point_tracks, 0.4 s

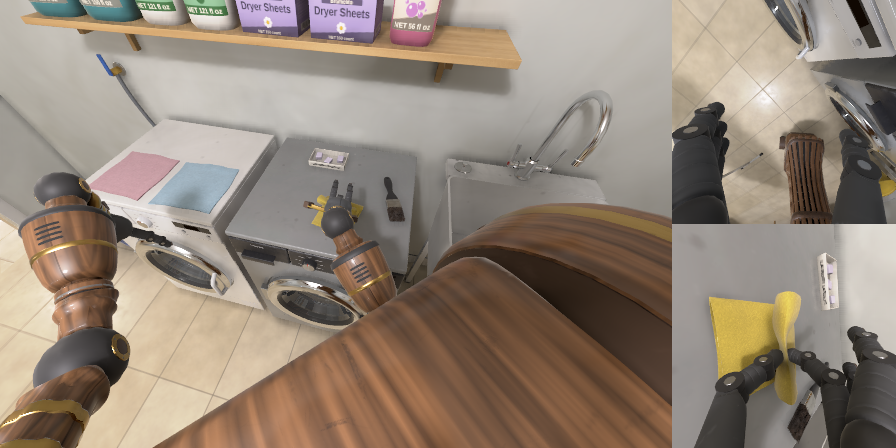R 3 -52 822, 0 -22 98, 24 -95 -21, 1, tips 0 -9 145, 23 78 145, 0 9 148, -23 78 145. L -534 83 682, 0 63 78, 86 -40 32, 126, tips 0 76 145, 23 -74 147, 0 -74 147, -23 -74 147. Camera 675, 0 -62 -78
0: (336.2, 213.6, 0.705)
1: (335.2, 210.0, 0.824)
2: (336.8, 203.7, 0.820)
3: (0.000, -0.009, 0.145)
4: (0.023, 0.078, 0.145)
5: (0.000, 0.009, 0.148)
6: (-0.023, 0.078, 0.145)
10: (103.6, 226.3, 0.589)
11: (164.7, 242.3, 0.706)
12: (104.0, 266.2, 0.659)
13: (0.000, 0.076, 0.145)
14: (0.023, -0.074, 0.147)
15: (0.000, -0.074, 0.147)
16: (-0.023, -0.074, 0.147)

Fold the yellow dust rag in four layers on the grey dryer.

0: (334.7, 222.9, 0.716)
1: (334.0, 217.2, 0.834)
2: (335.5, 211.4, 0.830)
3: (0.000, 0.002, 0.140)
5: (0.000, -0.011, 0.138)
10: (103.9, 226.3, 0.589)
11: (164.8, 242.3, 0.706)
12: (104.2, 266.2, 0.659)
